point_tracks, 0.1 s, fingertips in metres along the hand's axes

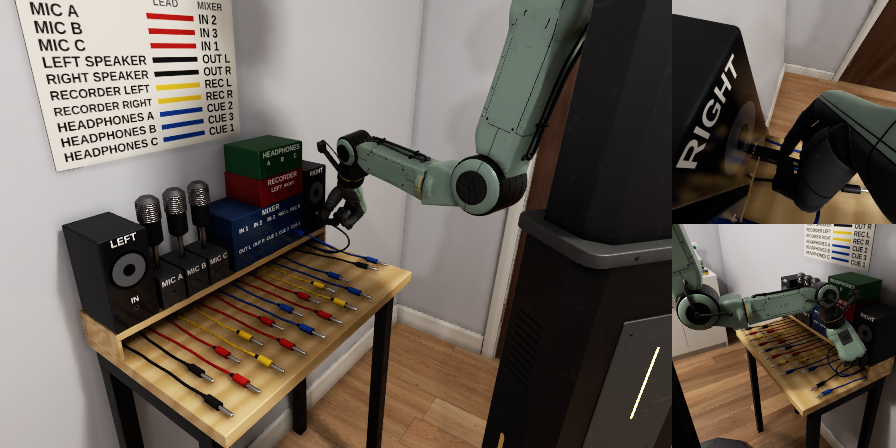R -25 4 1158, -58 76 31, 60 13 79, 0, tips 21 46 128, 25 66 130, 8 53 79, -14 50 70. Base. Camera 539, 2 -92 -39
0: (351.8, 189.9, 1.121)
1: (323.3, 224.2, 1.150)
2: (327.8, 225.1, 1.166)
3 thumb: (0.021, 0.046, 0.128)
4 index: (0.025, 0.066, 0.130)
5 middle: (0.008, 0.053, 0.079)
6 ring: (-0.014, 0.050, 0.070)
base: (0.000, 0.000, 0.000)

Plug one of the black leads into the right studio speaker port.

0: (351.4, 189.0, 1.122)
1: (322.2, 223.1, 1.149)
2: (327.8, 224.2, 1.168)
3 thumb: (0.022, 0.039, 0.129)
4 index: (0.024, 0.074, 0.131)
5 middle: (0.008, 0.053, 0.086)
6 ring: (-0.014, 0.050, 0.077)
